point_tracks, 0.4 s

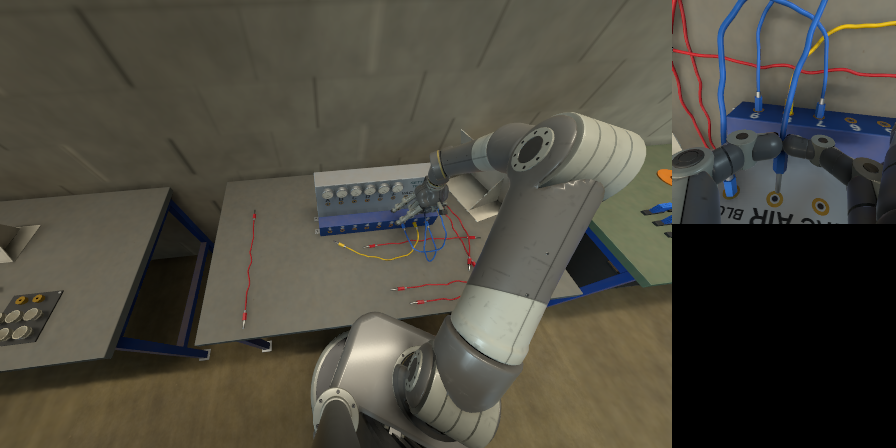R 361 -49 922, 11 49 87, -98 18 2, 0, tips 0 -14 158, 30 117 164, 0 9 160, -30 116 164. Base. Head 24 56. Camera 1697, 0 -55 -83
0: (430.2, 193.5, 0.818)
1: (425.1, 210.5, 0.921)
2: (420.2, 211.4, 0.922)
3: (0.000, -0.014, 0.158)
4: (0.030, 0.117, 0.164)
5: (0.000, 0.009, 0.160)
6: (-0.030, 0.116, 0.164)
base: (0.000, 0.000, 0.000)
head: (0.412, 0.986)

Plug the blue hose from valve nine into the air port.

0: (430.2, 192.1, 0.822)
1: (425.4, 209.1, 0.925)
2: (420.6, 209.9, 0.926)
3: (0.000, -0.011, 0.156)
4: (0.030, 0.120, 0.161)
5: (0.000, 0.004, 0.157)
6: (-0.030, 0.117, 0.163)
